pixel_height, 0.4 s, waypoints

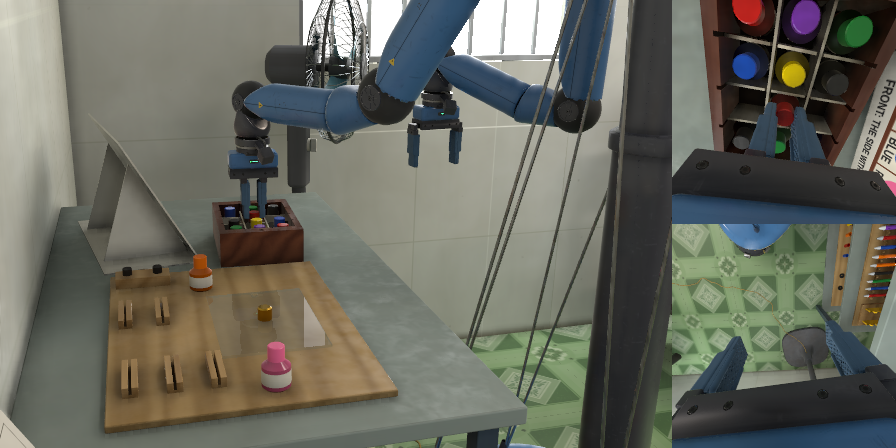R 225 366 1709, 0 100 0, -92 0 -38, 94. L -162 429 1494, 0 100 0, -98 0 -21, 20. Base. Camera 496, 0 29 96, 100 -1 0

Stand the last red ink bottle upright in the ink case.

R433159130 L253211066500500500510 B500500500
